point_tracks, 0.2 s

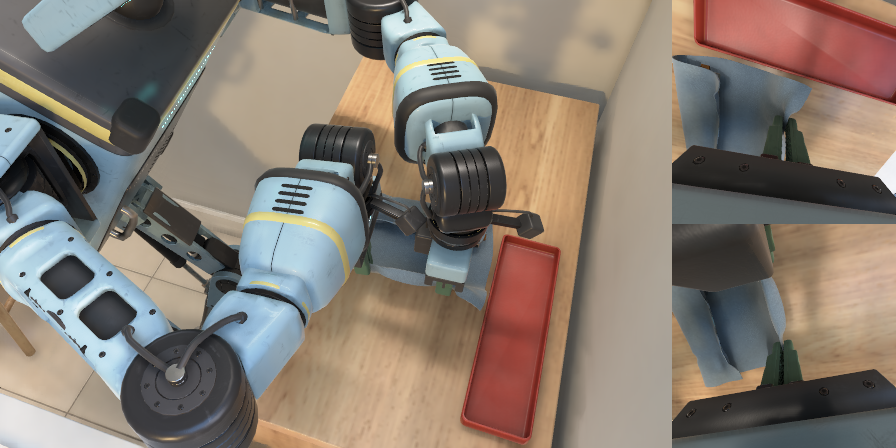R 37 53 854, 17 62 77, -28 78 -56, 3. L 146 78 837, 4 59 80, -28 78 -56, 7. Base. Camera 771, -1 -61 -79
0: (349.0, 206.0, 0.762)
1: (364.3, 255.2, 0.860)
2: (360.0, 268.8, 0.848)
10: (454.6, 228.6, 0.740)
11: (442.3, 289.4, 0.829)
12: (446.0, 272.8, 0.844)
base: (0.000, 0.000, 0.000)

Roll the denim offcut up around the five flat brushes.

0: (353.5, 188.1, 0.754)
1: (367.4, 240.1, 0.852)
2: (363.7, 251.9, 0.841)
10: (460.9, 211.9, 0.733)
11: (446.9, 274.6, 0.822)
12: (450.4, 258.7, 0.837)
